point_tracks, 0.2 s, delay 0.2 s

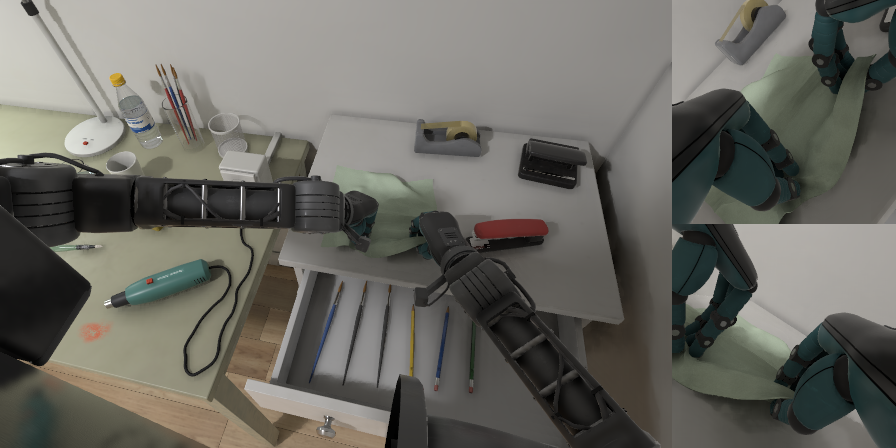R 157 32 764, -13 19 97, -10 -98 17, 2, tips 15 40 123, 21 57 125, 4 58 125, -12 57 122. L 49 26 783, 5 59 80, -55 69 -47, 5, tips 14 -36 125, 21 -54 127, 4 -57 125, -14 -61 124. Base. Camera 1523, -5 -59 -80
0: (441.3, 228.8, 0.648)
1: (417.5, 245.2, 0.762)
2: (415.9, 233.9, 0.766)
3: (0.015, 0.040, 0.123)
4: (0.021, 0.057, 0.125)
5: (0.004, 0.058, 0.125)
6: (-0.012, 0.057, 0.122)
10: (360.1, 196.8, 0.686)
11: (356.9, 240.6, 0.777)
12: (363.4, 231.8, 0.788)
13: (0.014, -0.036, 0.125)
14: (0.021, -0.054, 0.127)
15: (0.004, -0.057, 0.125)
16: (-0.014, -0.061, 0.124)
base: (0.000, 0.000, 0.000)

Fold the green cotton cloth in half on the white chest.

0: (441.2, 228.8, 0.647)
1: (418.2, 250.7, 0.760)
2: (415.1, 228.5, 0.768)
3: (0.015, 0.027, 0.124)
4: (0.021, 0.065, 0.126)
5: (0.004, 0.065, 0.125)
6: (-0.012, 0.066, 0.122)
10: (359.4, 198.1, 0.689)
11: (350.0, 250.2, 0.768)
12: (368.5, 224.7, 0.802)
13: (0.015, -0.015, 0.124)
14: (0.021, -0.085, 0.123)
15: (0.004, -0.078, 0.125)
16: (-0.012, -0.078, 0.122)
